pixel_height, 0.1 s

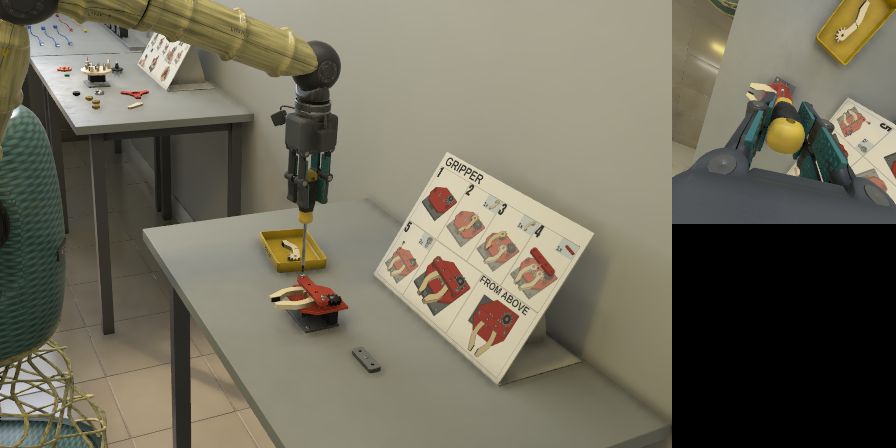R -15 526 1301, 0 100 0, 77 1 63, 31. Base. Camera 769, 3 41 91, 100 -7 0

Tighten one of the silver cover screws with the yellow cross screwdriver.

R306192242501444500469 B500500500
